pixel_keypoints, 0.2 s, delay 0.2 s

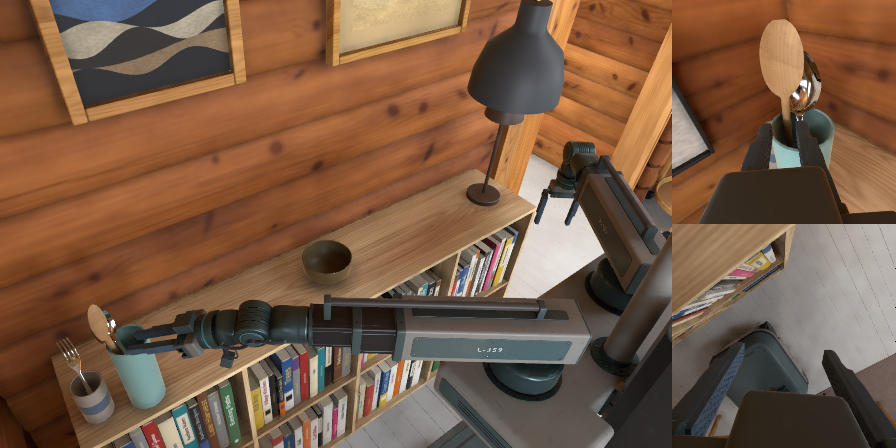R 654 -11 1521, -2 76 65, 100 5 -2, 80. L -373 223 952, -95 19 23, 5 -64 77, 24. Camera 1893, 2 -76 -64

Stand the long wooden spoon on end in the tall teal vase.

R726445500 L385662498331662498324690498
